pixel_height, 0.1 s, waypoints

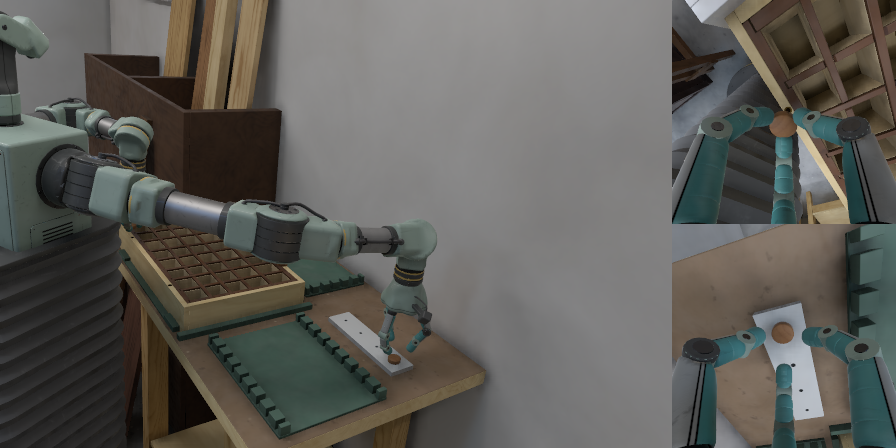R 200 663 1041, 0 100 0, -98 0 19, 42, tips 0 -29 147, 25 14 147, -25 14 146. L -474 609 1407, -6 100 3, 83 3 56, 23, tips 0 19 147, 17 -10 146, -17 -10 146. Base. Camera 715, 4 37 93, 99 -11 0

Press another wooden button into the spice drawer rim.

R396342052500500500501t500500500i501500501m500500501 L131223104500500500485t500488494i483509491m515509492 B500500500
